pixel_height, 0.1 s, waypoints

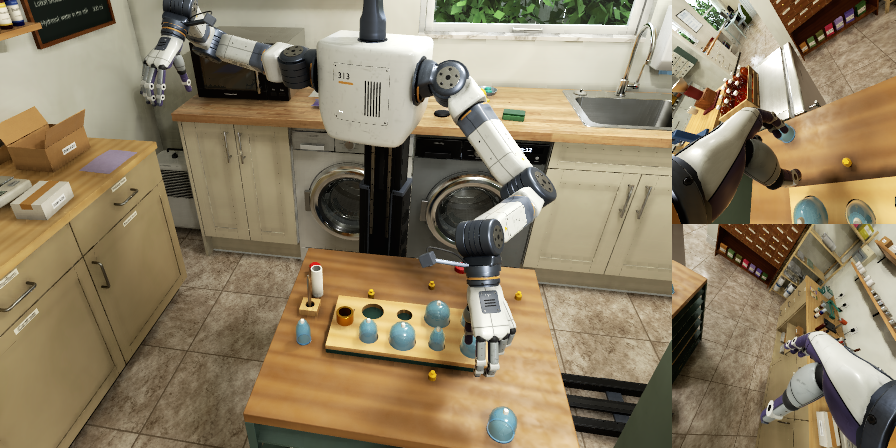R -427 385 1196, 0 100 0, -42 0 -91, 96, tips 15 -12 123, 21 106 124, 4 106 125, -13 107 122, -28 104 102. L 250 706 607, 0 100 0, -8 0 100, 61, tips 15 -9 124, 23 -85 125, 6 -85 125, -10 -40 66, -22 -40 59. Base. Camera 818, -1 55 83, 100 2 0

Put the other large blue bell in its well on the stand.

R172093433t500500500 L504390102499501500501t500500500i501500500m500500500r500500499l500500500 B500500500
